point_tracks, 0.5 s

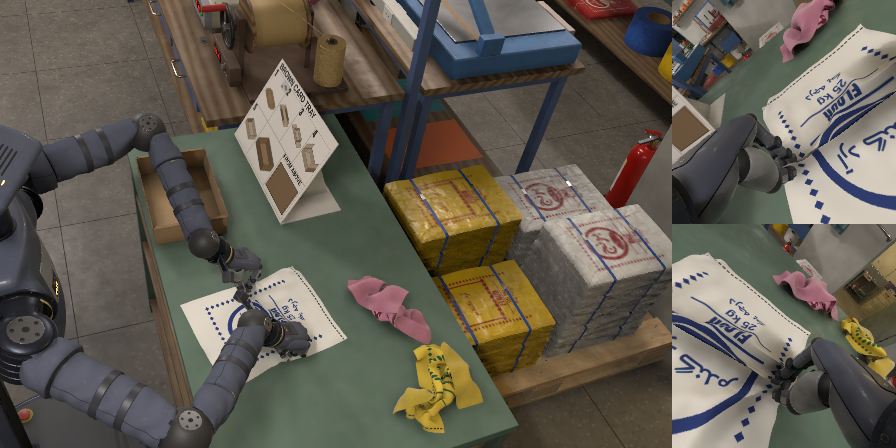R -117 308 1663, -12 68 72, 84 -32 44, 0, tips 14 36 125, 24 48 125, 7 50 125, -10 40 62, -21 39 56. L -231 162 1786, -10 71 70, -87 28 -41, 0, tips 15 -33 125, 23 -47 125, 6 -49 125, -10 -40 63, -21 -39 57. Base. Camera 2270, 11 -69 -72
0: (290.1, 321.5, 1.576)
1: (282.9, 351.9, 1.658)
2: (290.1, 348.6, 1.667)
3: (0.014, 0.036, 0.125)
4: (0.024, 0.048, 0.125)
5: (0.007, 0.050, 0.125)
6: (-0.010, 0.040, 0.062)
7: (-0.021, 0.039, 0.056)
10: (246.3, 254.4, 1.702)
11: (242.3, 286.8, 1.782)
12: (249.4, 284.3, 1.790)
13: (0.015, -0.033, 0.125)
14: (0.023, -0.047, 0.125)
15: (0.006, -0.049, 0.125)
16: (-0.010, -0.040, 0.063)
17: (-0.021, -0.039, 0.057)
base: (0.000, 0.000, 0.000)

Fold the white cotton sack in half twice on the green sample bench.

0: (291.8, 311.0, 1.547)
1: (284.4, 342.5, 1.629)
2: (291.7, 339.2, 1.638)
3: (0.018, 0.063, 0.114)
4: (0.020, 0.037, 0.120)
5: (0.005, 0.040, 0.119)
6: (-0.010, 0.041, 0.057)
7: (-0.021, 0.040, 0.053)
10: (246.7, 242.6, 1.672)
11: (242.4, 276.0, 1.752)
12: (249.7, 273.5, 1.760)
13: (0.018, -0.060, 0.115)
14: (0.020, -0.038, 0.121)
15: (0.005, -0.039, 0.120)
16: (-0.010, -0.040, 0.058)
17: (-0.021, -0.040, 0.053)
